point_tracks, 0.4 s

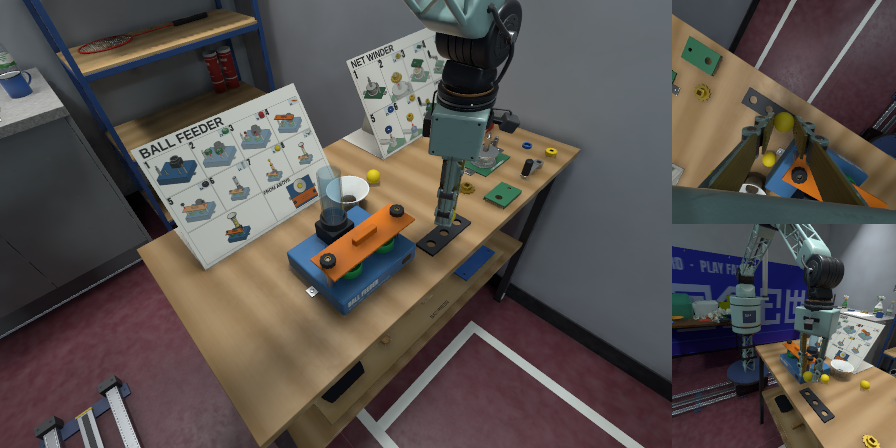R 230 -33 725, 10 70 71, -40 68 -61, 38. Base. Camera 626, -8 -71 -70
0: (453.8, 159.6, 0.640)
1: (448.4, 198.5, 0.743)
2: (442.5, 216.6, 0.707)
base: (0.000, 0.000, 0.000)

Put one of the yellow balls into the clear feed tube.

0: (418.9, 124.9, 0.594)
1: (415.0, 173.5, 0.694)
2: (411.8, 188.6, 0.661)
